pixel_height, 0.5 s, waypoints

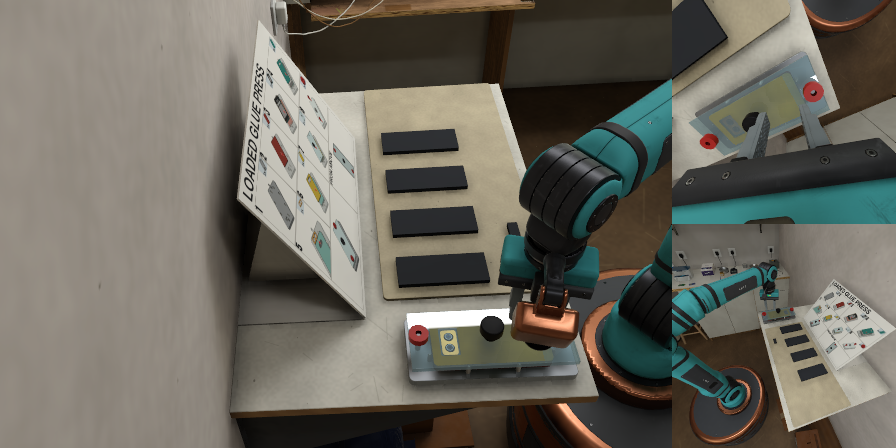R 225 744 529, -1 100 0, 97 1 -25, 40. Camera 832, -4 73 69, 100 5 0

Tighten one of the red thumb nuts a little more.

R564318070500408499500
